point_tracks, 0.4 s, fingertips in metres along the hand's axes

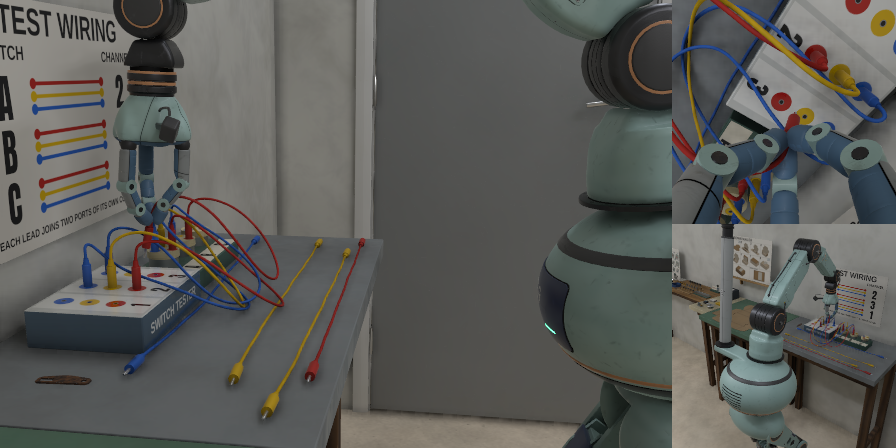R -236 -15 888, -5 97 22, -100 -6 4, 0, tips 0 -5 148, 9 6 147, -6 4 148. Base. Camera 308, 0 -98 -22
0: (151.3, 117.4, 0.862)
1: (159.6, 211.8, 0.888)
2: (144.3, 210.9, 0.889)
3 thumb: (0.000, -0.005, 0.148)
4 index: (0.009, 0.006, 0.147)
5 middle: (-0.006, 0.004, 0.148)
base: (0.000, 0.000, 0.000)

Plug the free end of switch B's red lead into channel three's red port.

0: (152.2, 125.5, 0.864)
1: (160.3, 219.4, 0.890)
2: (145.0, 218.4, 0.891)
3 thumb: (0.000, 0.004, 0.144)
4 index: (0.000, 0.000, 0.142)
5 middle: (0.003, -0.002, 0.142)
